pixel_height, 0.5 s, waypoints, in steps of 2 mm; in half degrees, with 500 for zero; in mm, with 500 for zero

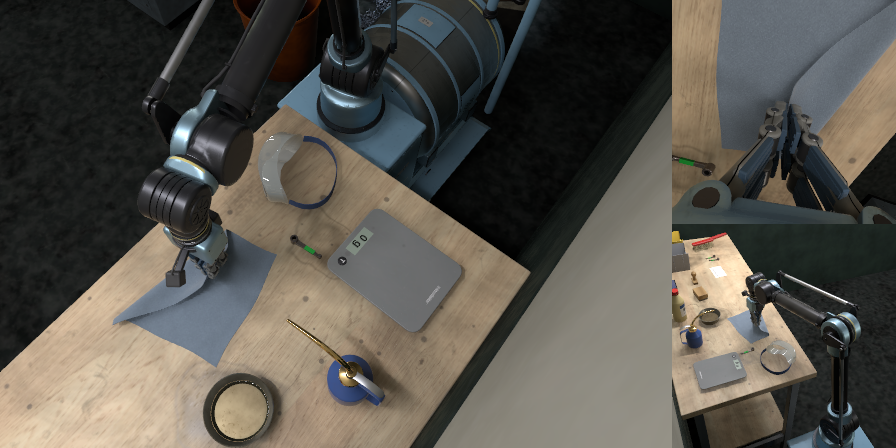R -227 901 338, 0 100 0, -88 0 47, 2. Camera 1858, 0 91 42, 100 0 0

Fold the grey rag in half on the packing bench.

R229261473500457500498
